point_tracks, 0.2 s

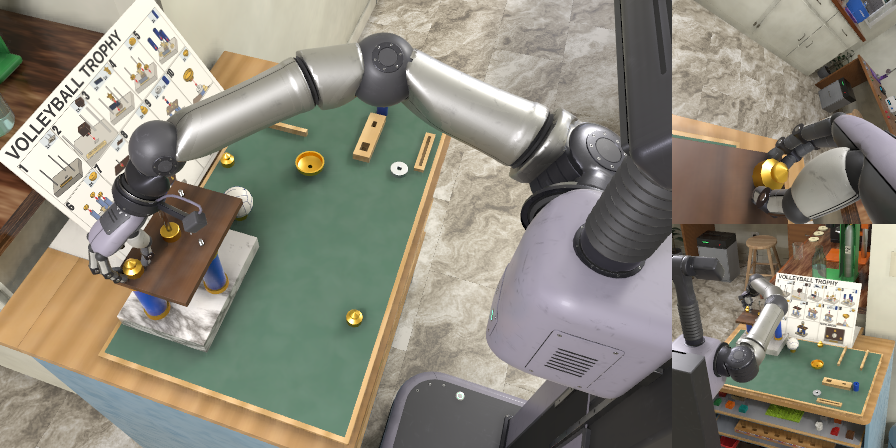R -289 60 795, 0 56 83, -84 45 -30, 25, tips 13 20 104, 20 56 105, 5 58 105, -8 34 55. Base. Camera 866, -1 -56 -83
0: (100.5, 217.4, 0.695)
1: (145.1, 258.3, 0.802)
2: (114.9, 273.4, 0.788)
3: (0.013, 0.020, 0.104)
4: (0.020, 0.056, 0.105)
5: (0.005, 0.058, 0.105)
6: (-0.008, 0.034, 0.055)
base: (0.000, 0.000, 0.000)

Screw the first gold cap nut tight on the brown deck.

0: (100.4, 217.4, 0.695)
1: (143.9, 258.9, 0.801)
2: (115.9, 272.9, 0.789)
3: (0.013, 0.018, 0.104)
4: (0.020, 0.052, 0.105)
5: (0.005, 0.053, 0.105)
